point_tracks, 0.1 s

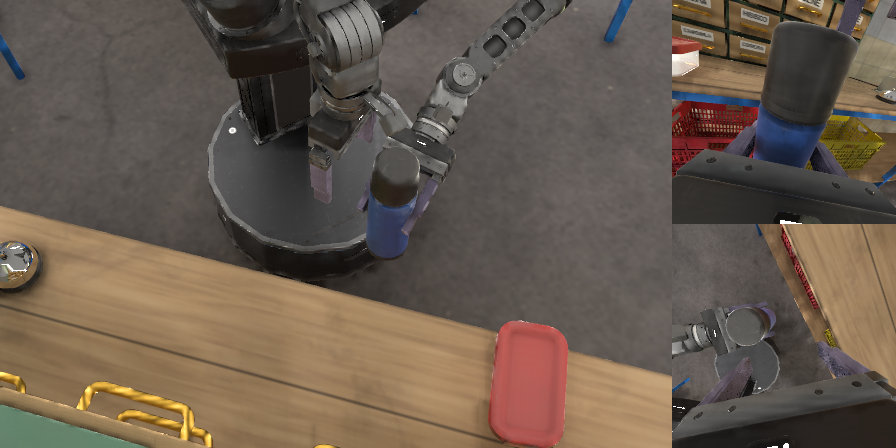R 12 -88 1030, 0 47 88, -51 76 -41, 110. L 81 -14 1173, -48 87 -12, -86 -44 24, 72. Camera 1024, -1 -47 -88
0: (344.3, 111.3, 0.924)
1: (365.4, 130.1, 1.056)
2: (320.3, 195.4, 1.003)
10: (418.6, 151.9, 1.187)
11: (360.1, 202.2, 1.184)
12: (409.3, 226.8, 1.162)

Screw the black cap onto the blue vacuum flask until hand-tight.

0: (303.9, 121.8, 0.923)
1: (333.8, 141.7, 1.054)
2: (277.7, 202.2, 1.005)
10: (418.8, 151.8, 1.186)
11: (362.1, 203.1, 1.182)
12: (407.8, 226.0, 1.161)
